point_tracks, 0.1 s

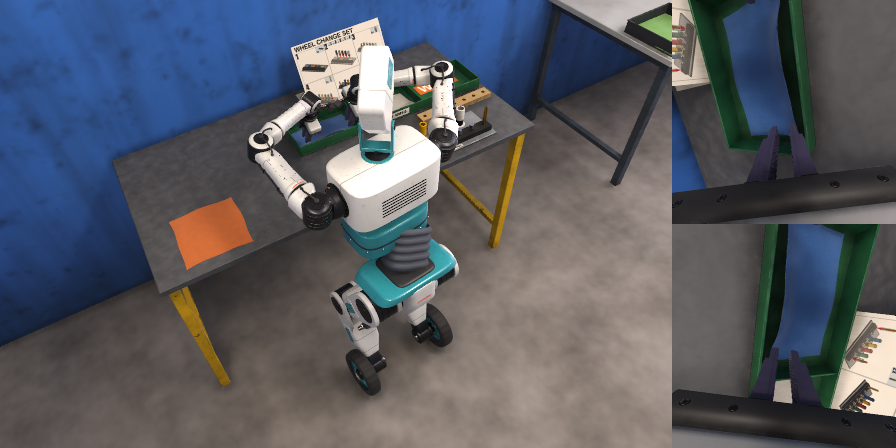R 56 -430 2192, -11 33 94, -44 -86 25, 19. L -119 -353 2143, -10 33 94, 44 86 -25, 18. Base. Camera 2264, -8 -65 -76
0: (352.5, 103.7, 2.080)
1: (350.6, 123.1, 2.188)
2: (346.4, 115.5, 2.197)
10: (307.2, 120.6, 2.031)
11: (307.6, 139.5, 2.138)
12: (303.6, 131.9, 2.148)
base: (0.000, 0.000, 0.000)

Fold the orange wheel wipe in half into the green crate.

0: (352.8, 100.6, 2.062)
1: (351.0, 120.4, 2.170)
2: (346.8, 112.8, 2.179)
10: (307.1, 117.3, 2.014)
11: (307.6, 136.9, 2.121)
12: (303.6, 129.3, 2.131)
